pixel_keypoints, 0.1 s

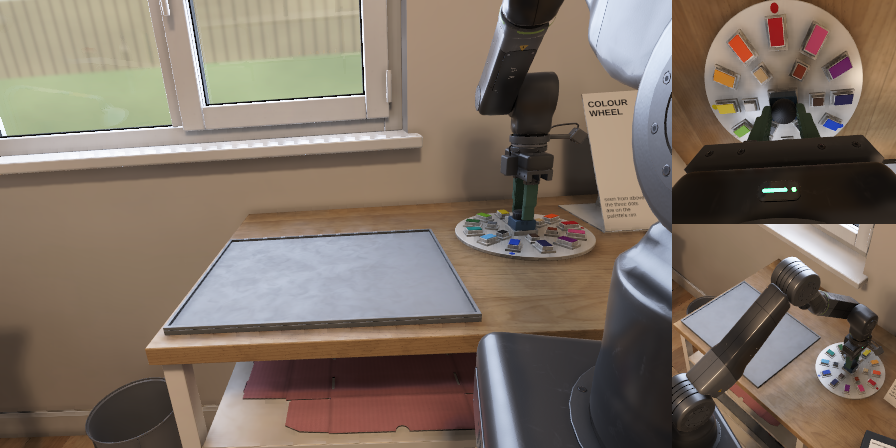R 377 -27 796, 7 94 33, -1 33 -94, 35. Base. Camera 312, -7 -94 -32

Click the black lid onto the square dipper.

R690391500680475494689485507 B500500500
